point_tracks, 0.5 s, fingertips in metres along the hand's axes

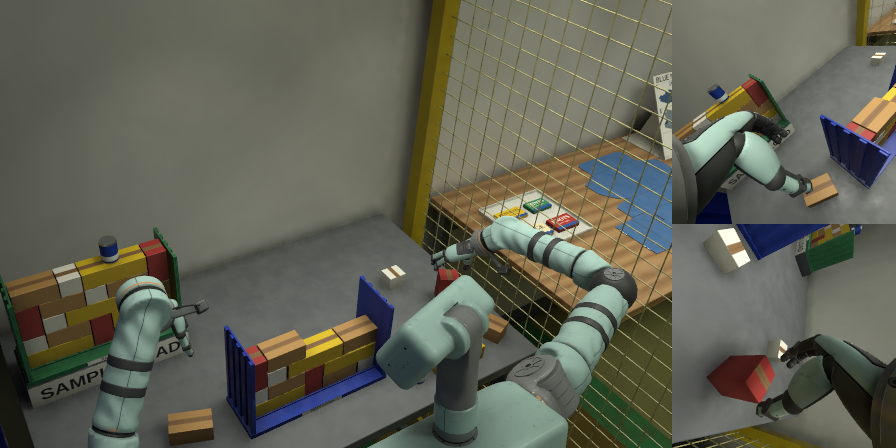R 291 108 1749, -5 46 89, -100 -4 -4, 61, tips 12 2 105, 18 76 106, 3 76 105. L -275 206 1263, 27 76 59, 35 50 -79, 63, tips 13 -1 105, 18 -77 106, 3 -77 105. Base. Camera 1188, 5 -82 -58
0: (460.1, 245.3, 1.643)
1: (466.1, 266.5, 1.750)
2: (434.1, 265.4, 1.747)
3 thumb: (0.012, 0.002, 0.105)
4 index: (0.018, 0.076, 0.106)
5 middle: (0.003, 0.076, 0.105)
10: (156.3, 290.2, 1.191)
11: (188.3, 351.0, 1.230)
12: (180.1, 322.4, 1.296)
13 thumb: (0.013, -0.001, 0.105)
14 index: (0.018, -0.077, 0.106)
15 middle: (0.003, -0.077, 0.105)
base: (0.000, 0.000, 0.000)

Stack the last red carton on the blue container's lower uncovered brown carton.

0: (458.5, 253.4, 1.657)
1: (462.4, 273.8, 1.765)
2: (434.9, 272.9, 1.762)
3 thumb: (0.012, 0.010, 0.105)
4 index: (0.018, 0.068, 0.105)
5 middle: (0.003, 0.068, 0.105)
10: (156.4, 290.2, 1.191)
11: (188.4, 351.0, 1.230)
12: (180.1, 322.4, 1.296)
13 thumb: (0.013, -0.002, 0.105)
15 middle: (0.003, -0.076, 0.105)
